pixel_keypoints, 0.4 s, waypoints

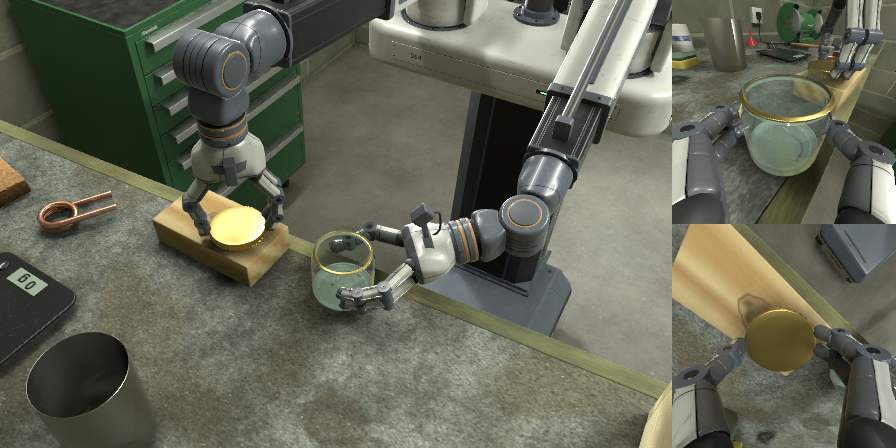R -136 -4 839, 2 72 69, 98 -16 15, 72, tips 0 -49 145, 12 39 146, -12 41 146. L 12 63 808, -97 25 7, -13 -69 72, 76, tips 0 48 145, 12 -46 146, -12 -45 146. Camera 645, -1 -72 -69

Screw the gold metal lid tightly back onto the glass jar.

R390384492374494494430481491t500512500i500490499m500490499 L594537501504537494513603507t500463492i500530495m500531495
